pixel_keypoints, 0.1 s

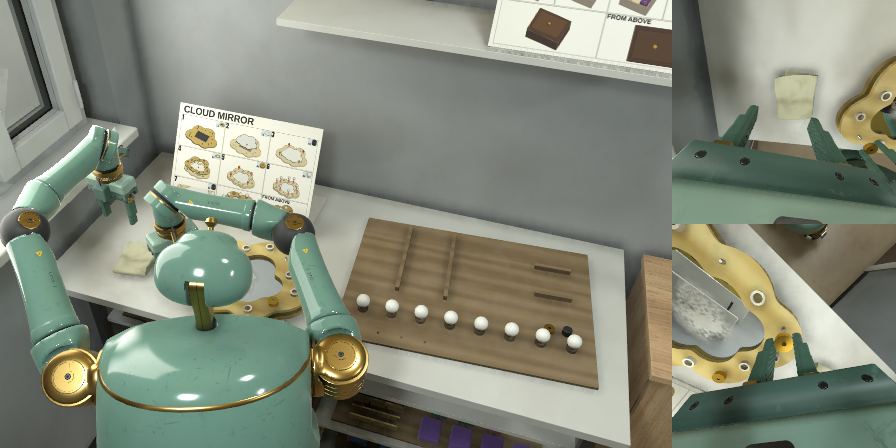R -375 107 1521, -2 76 65, -81 36 -45, 25. L -540 -23 1590, -2 76 65, 92 27 -30, 70. Base. Camera 1163, 2 -76 -65

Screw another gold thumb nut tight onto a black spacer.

R336511501348565497340570504 L274427500 B500500500
